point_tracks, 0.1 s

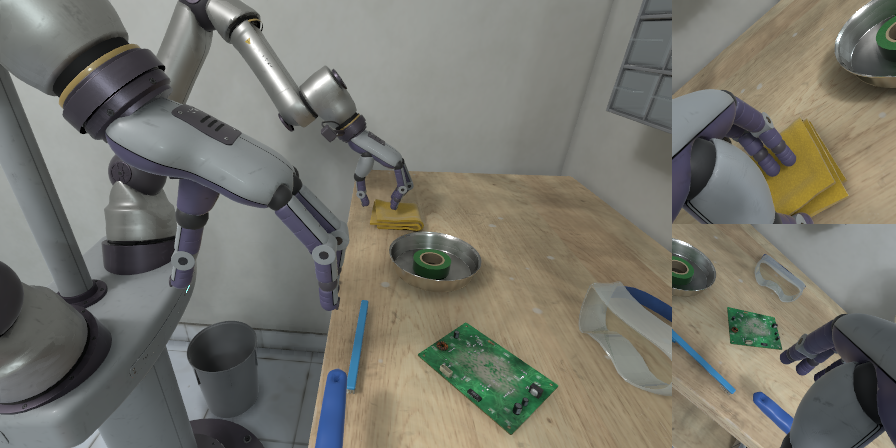R -70 42 312, 0 88 47, 100 -1 2, 106, tips 16 -12 136, 28 115 137, 6 116 138, -18 116 134. L 94 -50 774, 0 88 47, -99 -6 11, 44, tips 16 -21 136, 25 -82 138, 5 -82 137, -15 -83 133. Camera 372, 0 -88 -47
0: (236.4, 133.0, 0.255)
1: (180.8, 272.9, 0.311)
2: (327.1, 271.3, 0.313)
3: (0.016, -0.012, 0.136)
4: (0.028, 0.115, 0.137)
5: (0.006, 0.116, 0.138)
6: (-0.018, 0.116, 0.134)
10: (382.4, 144.7, 0.717)
11: (364.1, 199.1, 0.778)
12: (394.1, 200.6, 0.771)
13: (0.016, -0.021, 0.136)
14: (0.025, -0.082, 0.138)
15: (0.005, -0.082, 0.137)
16: (-0.015, -0.083, 0.133)

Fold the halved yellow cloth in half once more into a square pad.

0: (236.2, 132.8, 0.255)
1: (180.8, 272.8, 0.311)
2: (327.0, 271.2, 0.313)
10: (381.4, 152.2, 0.725)
11: (363.3, 205.6, 0.785)
12: (393.2, 207.1, 0.778)
13: (0.017, -0.021, 0.136)
